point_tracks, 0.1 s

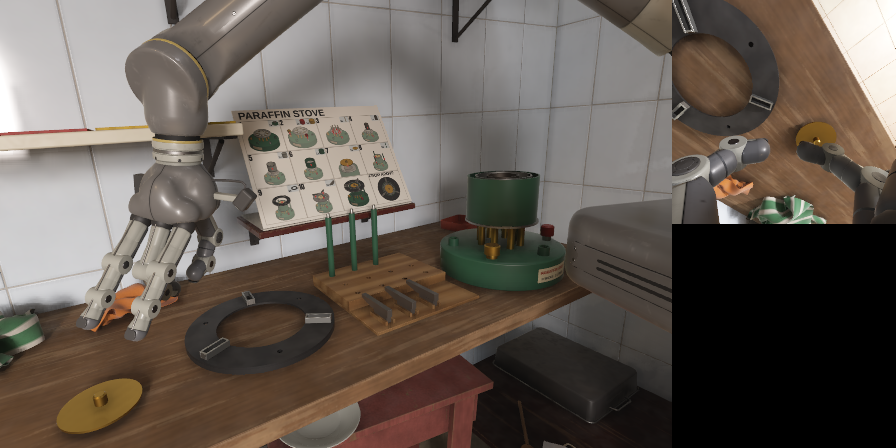R -215 87 524, -8 95 29, -23 27 -93, 28, tips 0 -27 158, 30 125 157, 0 24 160, -30 125 157. Base. Camera 355, -6 -97 -25
0: (179.7, 202.3, 0.489)
1: (193.0, 277.7, 0.547)
2: (172.0, 292.1, 0.502)
3: (0.000, -0.027, 0.158)
4: (0.030, 0.125, 0.157)
5: (0.000, 0.024, 0.160)
6: (-0.030, 0.125, 0.157)
base: (0.000, 0.000, 0.000)

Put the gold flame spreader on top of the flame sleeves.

0: (156.8, 218.3, 0.482)
1: (171.4, 293.7, 0.538)
2: (149.3, 309.5, 0.493)
4: (0.030, 0.125, 0.156)
6: (-0.030, 0.125, 0.156)
